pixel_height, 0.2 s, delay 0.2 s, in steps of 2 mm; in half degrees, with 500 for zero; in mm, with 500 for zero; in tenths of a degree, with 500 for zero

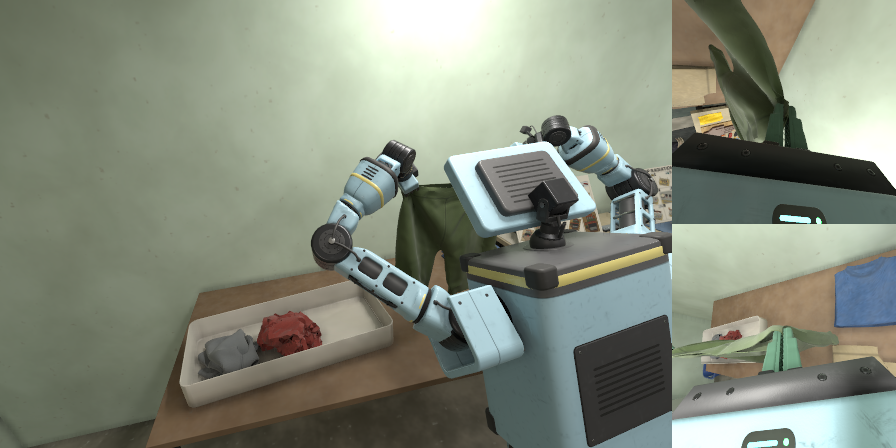R 536 339 1103, -51 70 50, 86 34 39, 2. L 194 341 1005, 22 70 68, -36 -59 72, 5. Base. Camera 906, -4 40 92, 100 9 0

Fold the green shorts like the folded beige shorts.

R498172284500500500498 L404190283500500500502 B436539476
